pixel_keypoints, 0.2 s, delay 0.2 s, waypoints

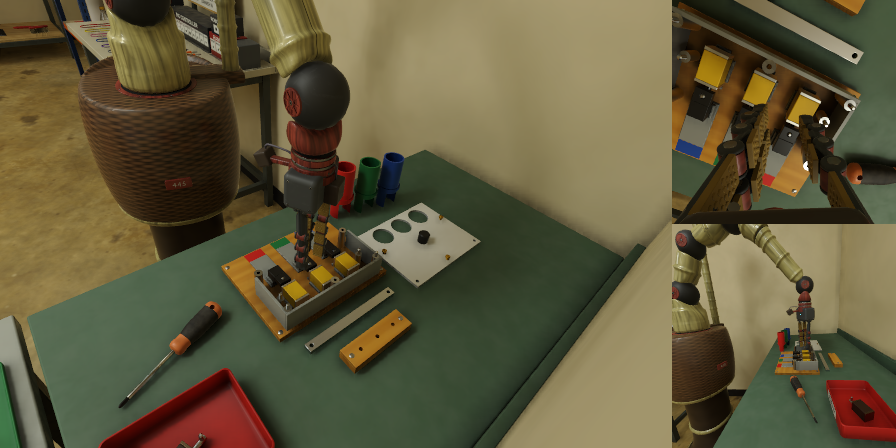R -50 48 649, -9 75 65, -36 58 -73, 30. Base. Camera 581, 9 -76 -64

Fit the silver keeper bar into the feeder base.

R501476497494543498496573495 B501500500
